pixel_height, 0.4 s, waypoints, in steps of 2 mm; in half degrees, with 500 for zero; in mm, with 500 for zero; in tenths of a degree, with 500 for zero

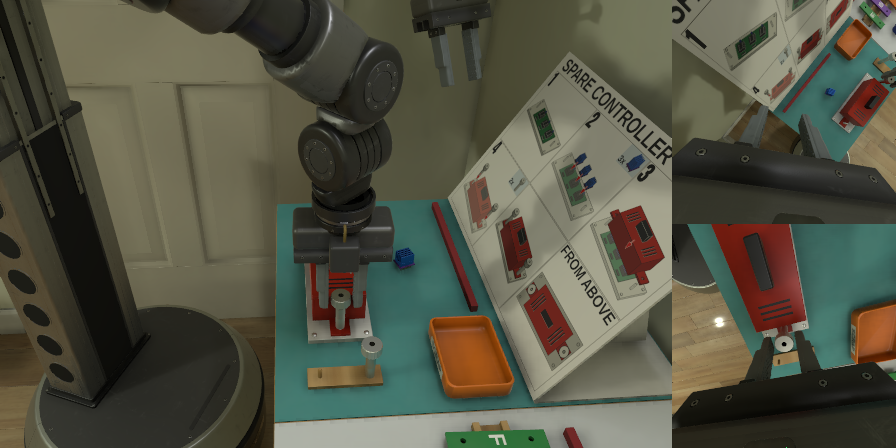R 14 484 497, 0 100 0, 100 0 5, 31. L 193 321 806, 22 90 -38, -86 0 -52, 44. Base. Camera 1354, 1 60 80, 100 -2 0

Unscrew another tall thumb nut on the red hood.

R340294435500571500500 L460074516
